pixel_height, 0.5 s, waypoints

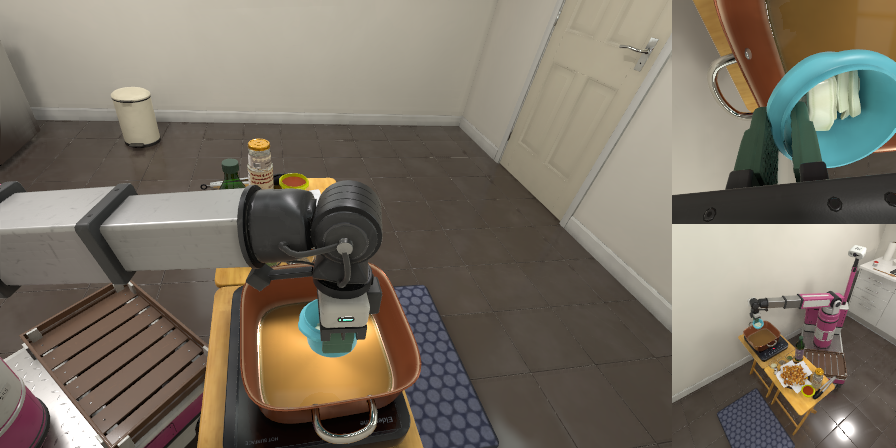R 35 415 287, 2 100 -9, -9 9 99, 14. Camera 654, 5 61 79, 100 -8 0

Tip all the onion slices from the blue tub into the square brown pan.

R339344238499499500486
